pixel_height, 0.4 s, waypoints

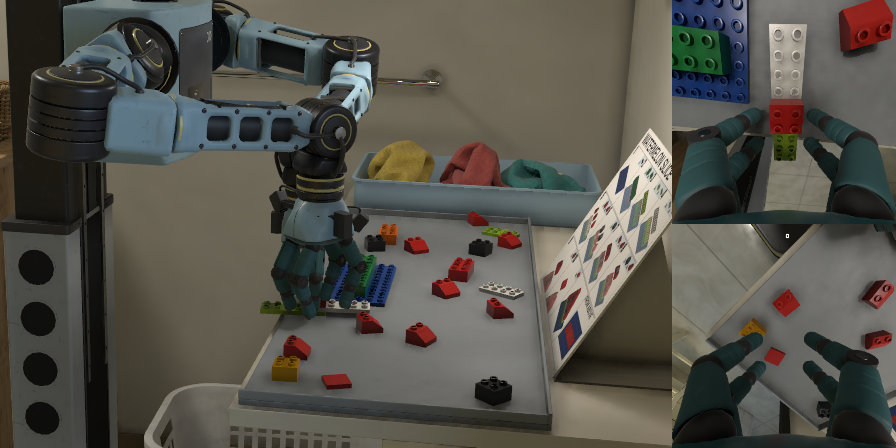R -10 460 1348, 0 100 0, 74 -1 67, 42, tips 18 -30 131, 19 29 131, -19 30 131, -19 -29 131. L -33 524 1558, 0 100 0, -4 0 -100, 46, tips 18 31 131, 19 -31 131, -19 -31 131, -19 31 131. Base. Camera 559, 1 26 97, 100 -3 0

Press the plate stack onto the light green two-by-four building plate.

R317298099500500500501t500499500i500501500m500500500r500500500 L303293035500500500490t500495500i500505500m500505500r500495500 B500500500
